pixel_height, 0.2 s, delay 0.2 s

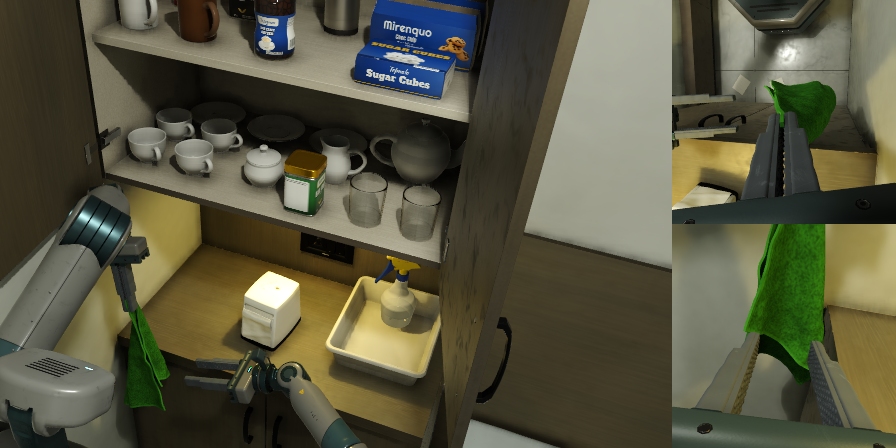R -255 1253 1133, -93 25 27, 28 0 96, 50. L -403 1072 1163, 15 96 -22, -96 20 19, 3. Camera 1313, 4 57 82, 100 -7 0

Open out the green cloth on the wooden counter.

L129304240500500500501
